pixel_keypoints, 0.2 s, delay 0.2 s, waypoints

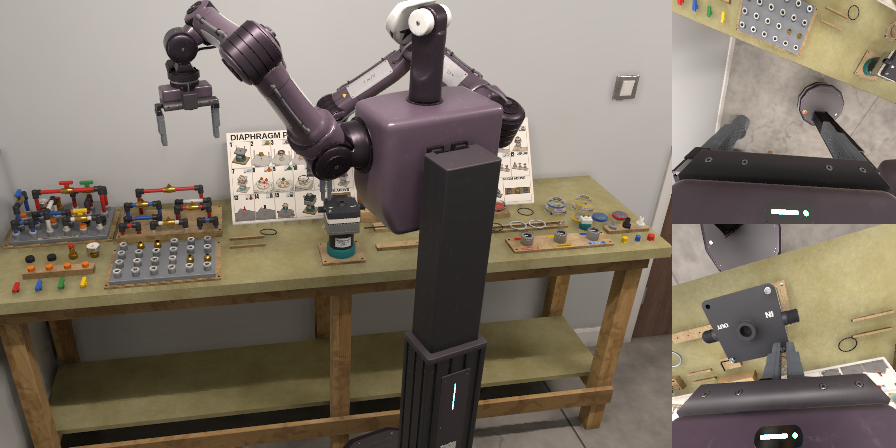R -29 -83 1967, 0 87 49, -100 0 -1, 7. L -337 -204 1533, 0 88 48, 91 -20 36, 110. Base. Camera 1064, 0 -87 -49

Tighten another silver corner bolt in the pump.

R489401500492458498487456502 L349292500382361500327374500 B500501500
